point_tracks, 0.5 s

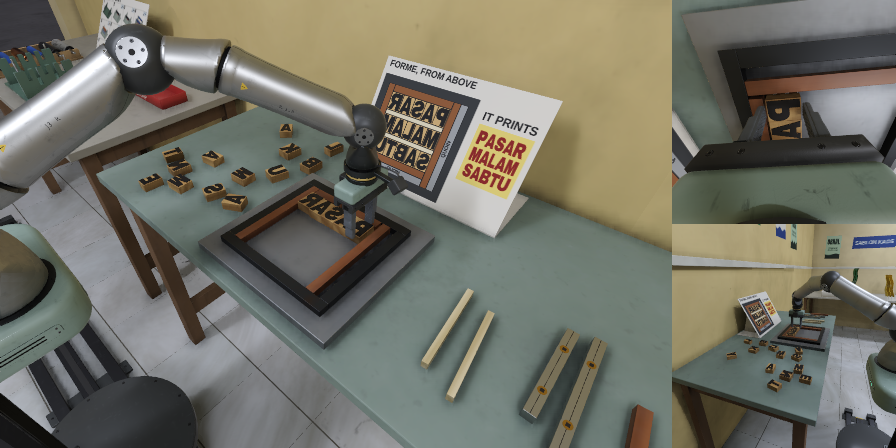R 51 1 815, 1 75 66, -67 49 -56, 53. Base. Camera 587, -1 -75 -66
0: (361.0, 175.8, 0.736)
1: (369.9, 215.1, 0.835)
2: (347.9, 232.3, 0.795)
base: (0.000, 0.000, 0.000)

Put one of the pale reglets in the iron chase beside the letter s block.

0: (373.7, 177.0, 0.689)
1: (386.5, 216.9, 0.788)
2: (358.2, 232.9, 0.760)
